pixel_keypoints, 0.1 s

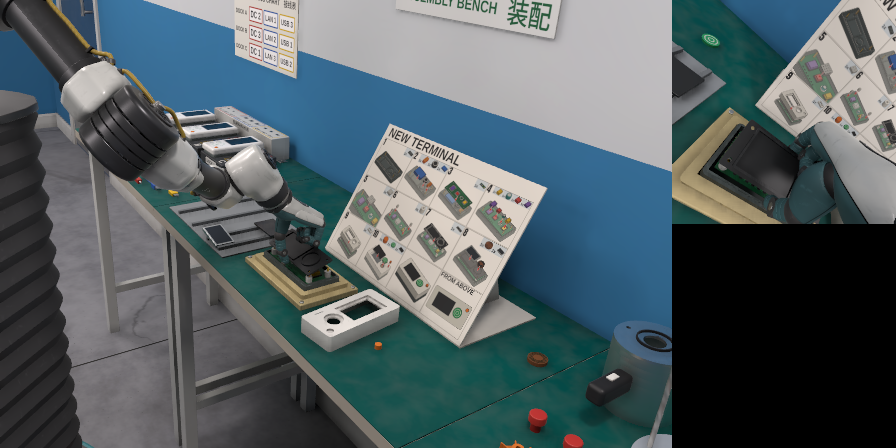R -72 60 1272, -3 92 38, 83 -19 52, 27, tips 16 17 124, 15 72 125, 7 45 63, -10 43 56, -22 42 51. Base. Camera 625, 5 -91 -41

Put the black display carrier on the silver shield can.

R463461501456548504470544498t502512499i501492498m500500500r500499501l500500500 B500500500
